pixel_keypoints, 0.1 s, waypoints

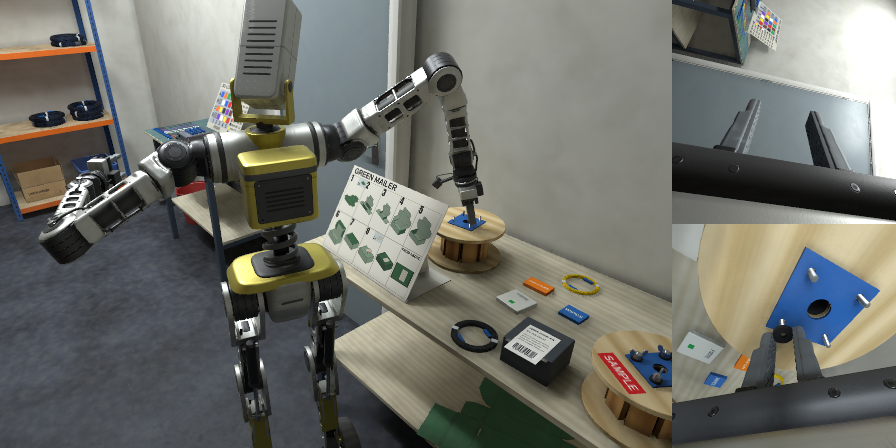R 422 -17 1469, 27 87 42, 12 -46 88, 20. L -673 -180 1466, 7 -45 89, -2 -89 -45, 50. Base. Camera 1620, -2 -89 -46

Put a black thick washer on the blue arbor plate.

R628441502634495508633490496 L264434500 B500500500
